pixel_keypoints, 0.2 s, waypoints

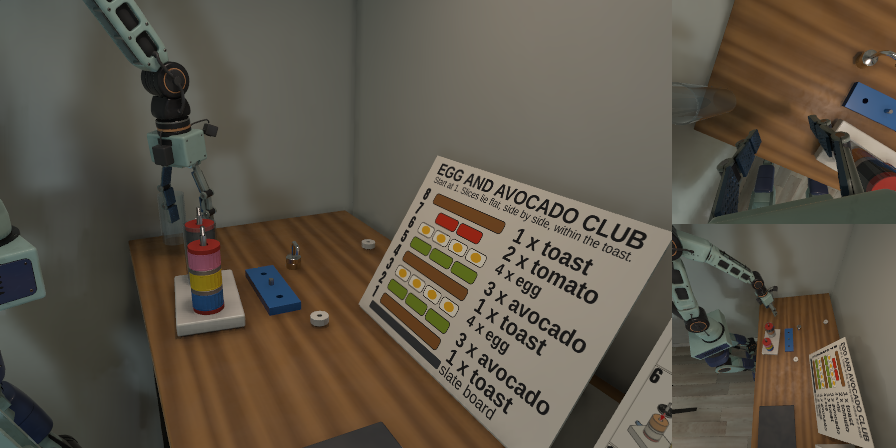R -305 -15 1057, 4 90 43, 90 16 -42, 84. Base. Camera 452, 1 -94 -34

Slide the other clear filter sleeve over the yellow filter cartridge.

R343405499335481499373492499 B471513500
